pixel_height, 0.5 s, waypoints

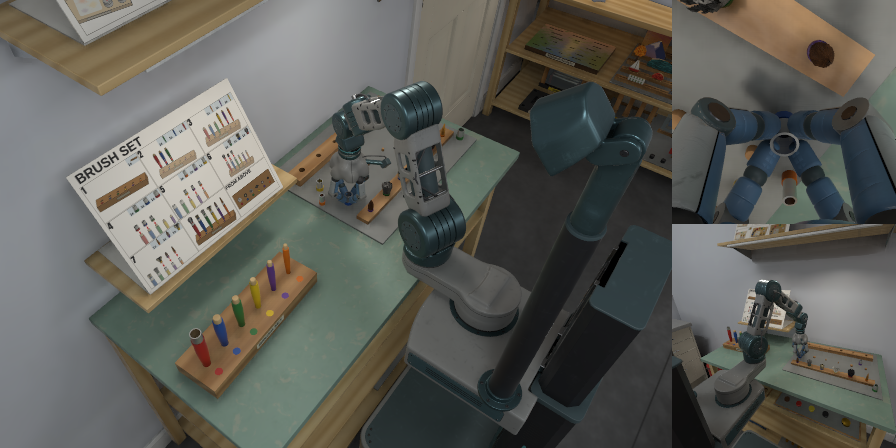R 33 1136 1081, 0 100 0, -79 0 -61, 16, tips 0 -17 155, 17 0 156, 0 18 156, -17 0 156. Base. Camera 1184, 0 76 65, 100 0 0

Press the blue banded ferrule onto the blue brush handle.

R346185110499495500485t500518489i471500480m500470480r529500480
